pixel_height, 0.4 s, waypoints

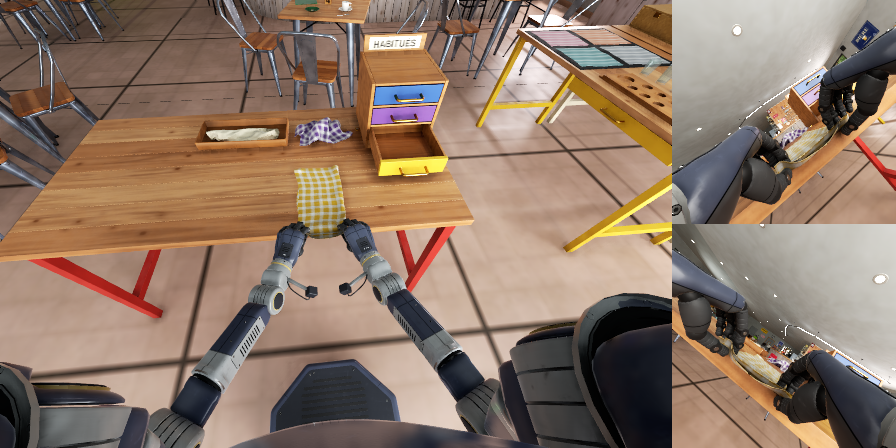R 23 657 438, -33 64 69, -27 -77 58, 4, tips 15 40 124, 21 61 126, 4 56 126, -13 52 122, -27 54 110. L -97 657 426, 19 65 74, -17 76 -63, 0, tips 16 -45 120, 21 -58 125, 4 -56 124, -12 -54 122, -27 -56 110. Base. Head -6 54. Camera 663, 0 81 58, 100 0 0

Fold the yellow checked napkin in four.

R342231005500500500497t500506500i500500500m500493499r501497499l500495500 L304234006500500500500t502485493i499515494m501506498r500503500l500503500 B500500500
